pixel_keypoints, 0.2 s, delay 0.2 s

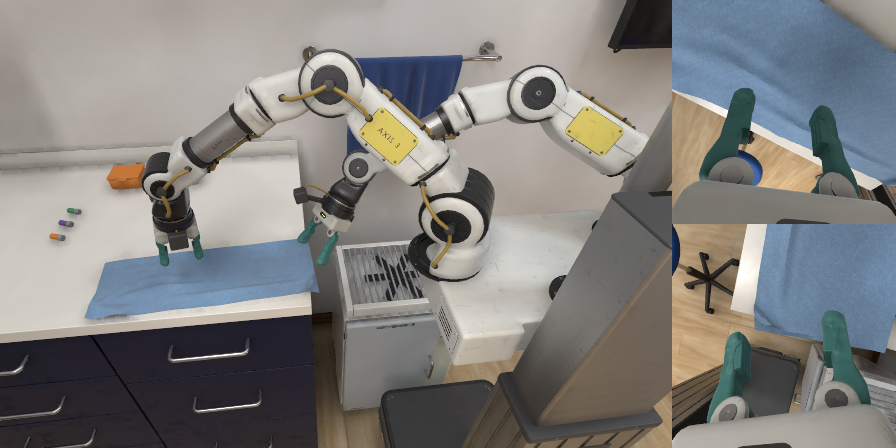R -46 50 800, -49 83 28, -55 -54 64, 62. L -308 61 775, -13 72 68, 91 -18 37, 48. Camera 1523, 1 -77 -64

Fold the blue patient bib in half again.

R505461500487552500467518500 L355471526385538509352544529
